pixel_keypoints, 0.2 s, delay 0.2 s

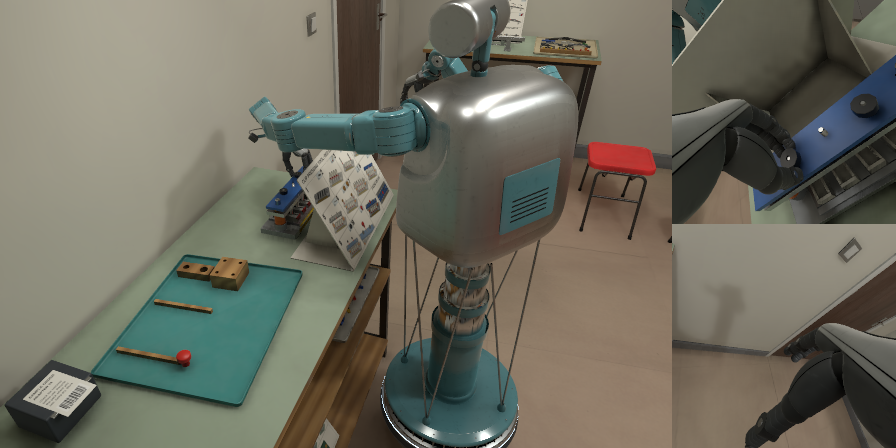R 267 -405 1735, 3 82 57, -50 -48 72, 96, tips 15 -12 123, 21 106 124, 4 106 125. L -122 -161 1615, 3 82 56, -95 -15 27, 22, tips 14 -28 124, 23 -65 125, 6 -65 125. Base. Camera 898, -3 -82 -57

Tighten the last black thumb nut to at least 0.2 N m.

R578272499587331499566316499 L458372499454428489468421509t501501499i500498500m500498500
